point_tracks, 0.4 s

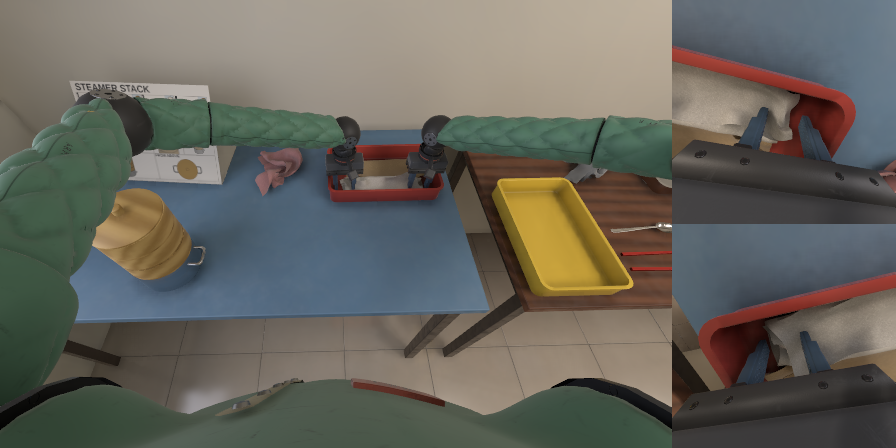R 270 -130 977, -3 57 82, -100 1 -5, 44. L 28 -125 971, 3 57 82, -100 5 0, 44. Base. Head 0 55. Camera 753, 0 -57 -82
0: (427.9, 155.8, 0.878)
1: (427.0, 183.3, 0.979)
2: (407.7, 183.4, 0.976)
10: (343.4, 157.1, 0.872)
11: (333.9, 185.2, 0.971)
12: (353.4, 184.2, 0.971)
base: (0.000, 0.000, 0.000)
head: (0.002, 0.959)

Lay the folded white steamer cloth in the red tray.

0: (428.8, 155.8, 0.880)
1: (426.4, 183.3, 0.980)
2: (409.9, 183.4, 0.977)
10: (341.7, 158.0, 0.874)
11: (333.7, 185.9, 0.973)
12: (351.1, 184.9, 0.972)
